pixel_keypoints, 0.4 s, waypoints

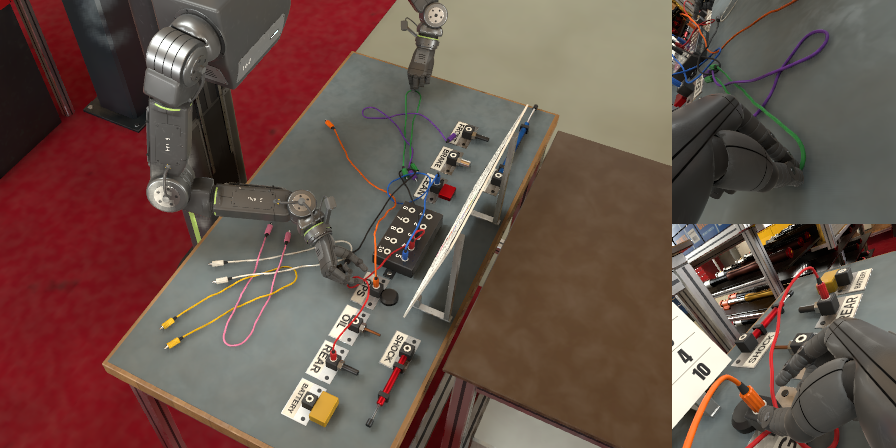R 54 110 1612, 89 44 13, -30 77 -56, 11, tips 13 23 104, 13 56 105, 5 36 62, -8 34 55, -18 33 50. L 218 -380 2050, 3 63 78, 36 -73 58, 0, tips 13 -35 105, 14 -44 106, 5 -38 53, -9 -36 47, -18 -35 43. Base. Camera 1381, -3 -63 -78

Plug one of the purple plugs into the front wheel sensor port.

R475538500525563501521584499t500501500i500500500m500500500r500501499l500500499 L578238506577286505575293505t502482493i503520491m500500500r500500499l500500500 B500500500
